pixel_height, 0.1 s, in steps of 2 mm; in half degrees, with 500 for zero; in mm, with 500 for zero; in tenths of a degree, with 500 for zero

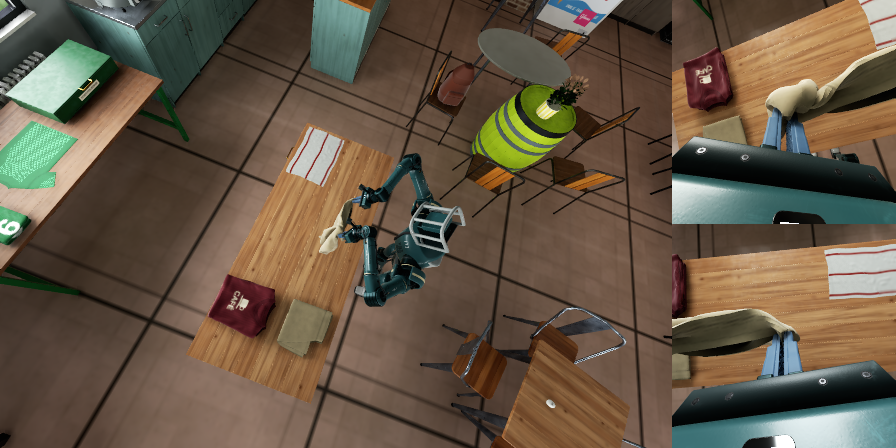R 322 1417 677, -49 85 20, 24 -10 97, 3. L 242 1415 467, -50 85 18, 71 28 64, 8. Base. Camera 2724, 14 93 35, 99 -15 0

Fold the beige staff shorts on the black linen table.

R354200654500500500499 L340234655500500500497 B500500500
